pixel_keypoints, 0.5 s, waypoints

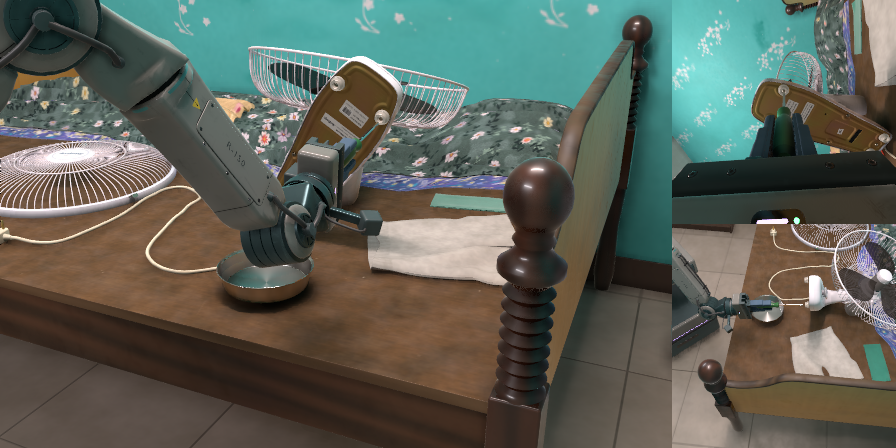R 15 -97 1002, 37 -49 79, -4 84 54, 20. Camera 1007, -2 -92 -39

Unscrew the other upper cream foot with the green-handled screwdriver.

R472457504514393506502396495
